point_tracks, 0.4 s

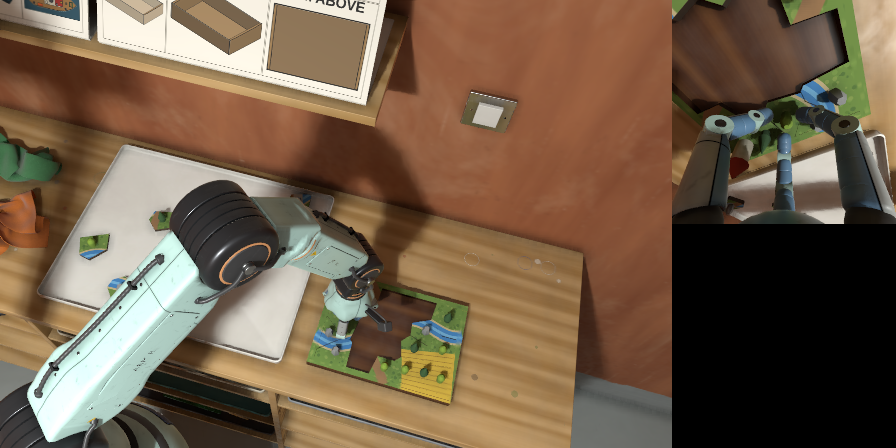R 20 192 1236, -5 52 86, -96 21 -18, 31, tips 0 -23 146, 21 12 147, -20 12 146. Base. Camera 1200, 4 -52 -85
0: (349.2, 292.4, 1.133)
1: (356.8, 314.0, 1.241)
2: (333.2, 319.9, 1.231)
3: (0.000, -0.023, 0.146)
4: (0.021, 0.012, 0.147)
5: (-0.020, 0.012, 0.146)
base: (0.000, 0.000, 0.000)

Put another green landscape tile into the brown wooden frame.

0: (338.5, 271.8, 1.093)
1: (348.0, 298.2, 1.198)
2: (322.5, 299.2, 1.194)
4: (0.020, 0.012, 0.147)
